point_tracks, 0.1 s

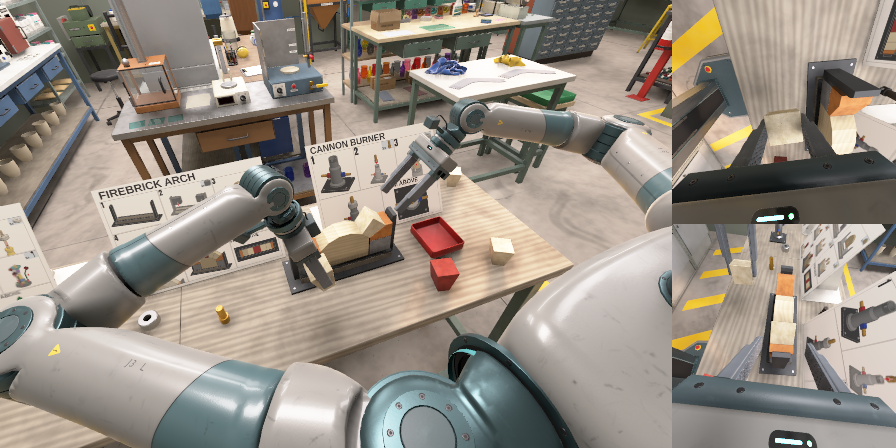R 151 -70 806, -61 70 38, -28 -63 72, 80. L -35 107 687, 31 63 72, -40 -60 69, 56. Base. Camera 693, -4 -74 -68
0: (425.0, 161.3, 0.761)
1: (400.5, 207.9, 0.770)
2: (384.6, 186.2, 0.842)
10: (298.6, 239.3, 0.601)
11: (313.7, 259.2, 0.714)
12: (325.8, 283.1, 0.661)
base: (0.000, 0.000, 0.000)

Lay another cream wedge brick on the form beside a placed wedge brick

0: (446.8, 151.0, 0.768)
1: (421.7, 197.3, 0.783)
2: (406.5, 176.8, 0.856)
10: (290.6, 216.9, 0.629)
11: (314.9, 236.0, 0.737)
12: (324.5, 254.5, 0.691)
